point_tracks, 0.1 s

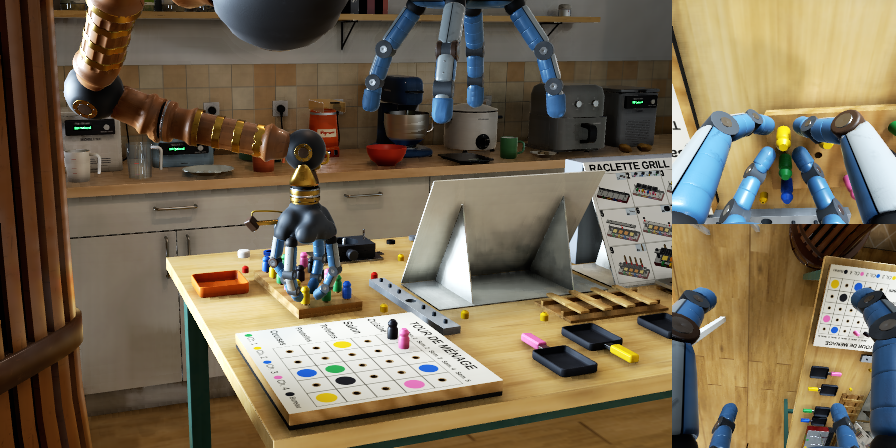R 148 -146 958, 0 97 22, 32 -21 92, 195, tips 0 -110 179, 109 0 179, 0 109 179, -109 0 179. L -62 131 1634, -1 97 22, -91 -10 41, 37, tips 0 28 179, 29 0 179, 0 -29 179, -28 0 179. Camera 551, 0 -97 -23
0: (463.9, -5.3, 0.931)
1: (441.9, 106.9, 0.858)
2: (474.2, 93.9, 1.057)
3: (0.000, -0.110, 0.179)
4: (0.109, 0.000, 0.179)
5: (0.000, 0.109, 0.179)
6: (-0.109, 0.000, 0.179)
10: (304.1, 230.2, 1.607)
11: (291.7, 286.1, 1.646)
12: (317.0, 289.8, 1.622)
13: (0.000, 0.028, 0.179)
14: (0.029, 0.000, 0.179)
15: (0.000, -0.029, 0.179)
16: (-0.028, 0.000, 0.179)

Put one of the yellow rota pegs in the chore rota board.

0: (464.1, -5.2, 0.931)
1: (442.2, 107.0, 0.858)
2: (474.3, 94.0, 1.058)
10: (304.2, 233.7, 1.608)
11: (292.0, 289.4, 1.647)
12: (317.2, 293.2, 1.624)
15: (0.000, -0.028, 0.179)
